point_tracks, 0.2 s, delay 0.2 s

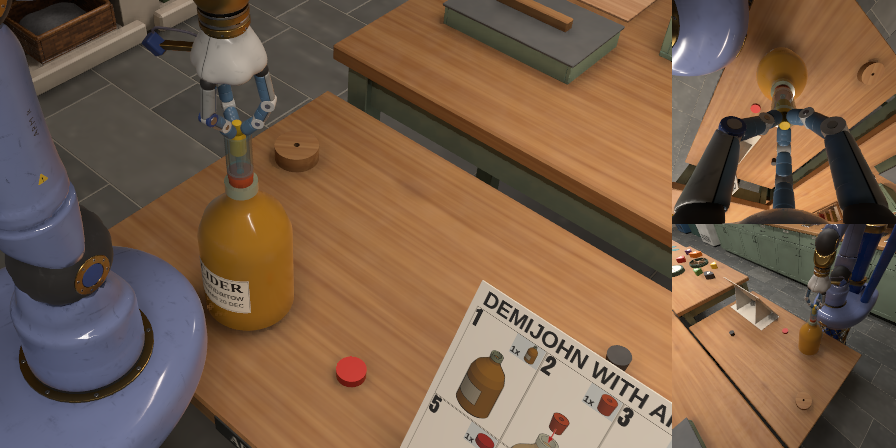R -128 -128 1153, 0 69 73, 61 -58 54, 9, tips 0 -11 146, 11 6 146, -11 7 146. Base. Camera 1080, 2 -70 -71
0: (226.4, 44.7, 1.065)
1: (227.3, 128.5, 1.145)
2: (242.3, 116.9, 1.160)
3: (0.000, -0.011, 0.146)
4: (0.011, 0.006, 0.146)
5: (-0.011, 0.007, 0.146)
base: (0.000, 0.000, 0.000)

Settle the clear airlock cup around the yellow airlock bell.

0: (226.6, 47.0, 1.066)
1: (229.8, 128.8, 1.148)
2: (240.3, 120.6, 1.159)
3: (0.000, -0.007, 0.144)
4: (0.003, 0.002, 0.142)
5: (-0.004, 0.003, 0.142)
